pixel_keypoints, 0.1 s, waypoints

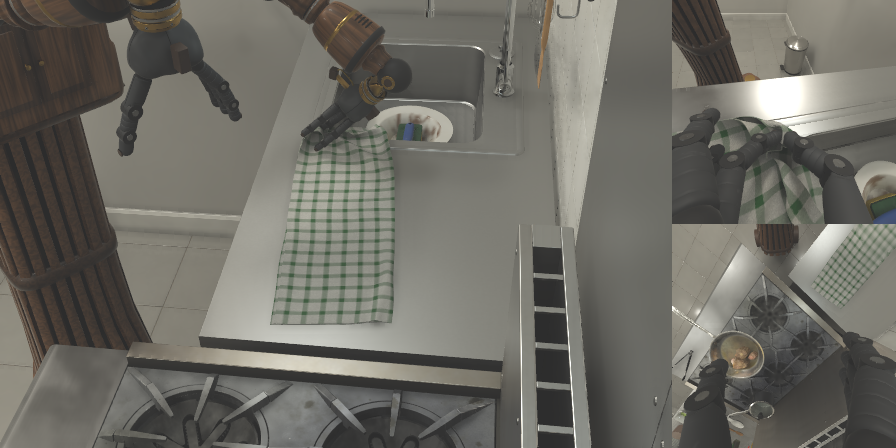R -208 -133 1173, 4 77 64, 80 -41 43, 126, tips 0 -75 145, 23 74 147, 0 74 147, -23 74 147. L -22 -242 2100, -64 34 69, 40 -62 67, 0, tips 0 8 144, 23 -78 145, 0 -10 147, -23 -78 145. Camera 1225, -4 -77 -64

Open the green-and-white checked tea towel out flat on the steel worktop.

R326225500 L520318510488348508486352511t500488494i500500500m500522489r500499500
